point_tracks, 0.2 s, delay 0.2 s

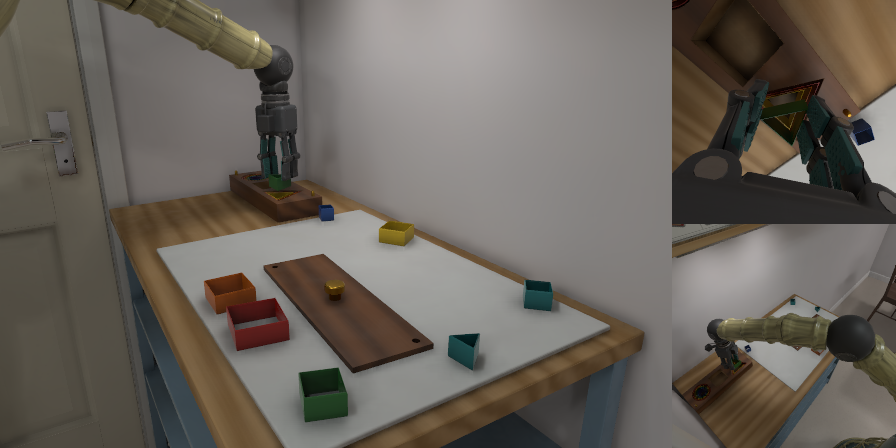R -131 -126 1182, 2 95 32, 86 15 -49, 44. Base. Camera 358, -2 -95 -32
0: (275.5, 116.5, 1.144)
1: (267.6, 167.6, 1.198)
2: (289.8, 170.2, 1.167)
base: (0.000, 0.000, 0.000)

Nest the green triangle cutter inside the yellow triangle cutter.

0: (275.2, 129.1, 1.155)
1: (268.3, 179.3, 1.208)
2: (288.6, 181.9, 1.179)
